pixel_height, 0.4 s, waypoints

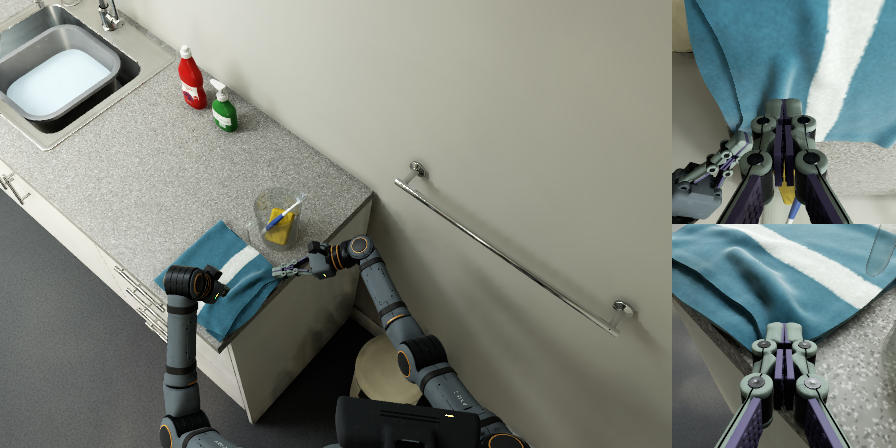R -76 1483 732, -92 38 -10, -10 0 99, 0. L -209 1425 653, 23 91 35, -81 -2 58, 0. Camera 1505, 4 86 51, 100 -5 0

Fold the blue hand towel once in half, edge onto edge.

R279272020500500500500 L226311062495508501501
